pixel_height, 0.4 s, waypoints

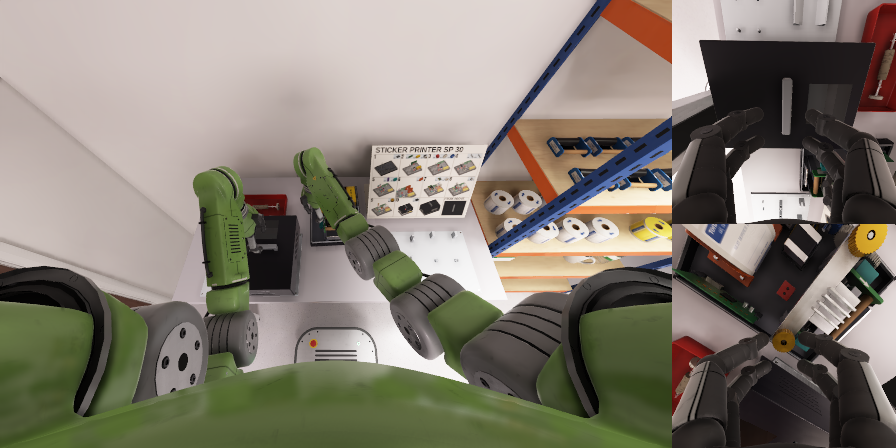R -71 713 458, 0 100 0, 66 0 -75, 32, tips 18 -24 147, 18 24 147, -18 23 147, -18 -24 146. L -251 630 309, 0 100 0, 0 0 100, 46, tips 18 31 147, 18 -31 147, -18 -31 146, -18 31 147. Base. Head 0 60. Camera 827, 0 87 50, 100 0 0

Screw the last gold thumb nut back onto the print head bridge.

R318213113500447500501i500500500m500500500r500501501 L254238197500500500501t500499500i500500499m500500500r500500500 B500500500
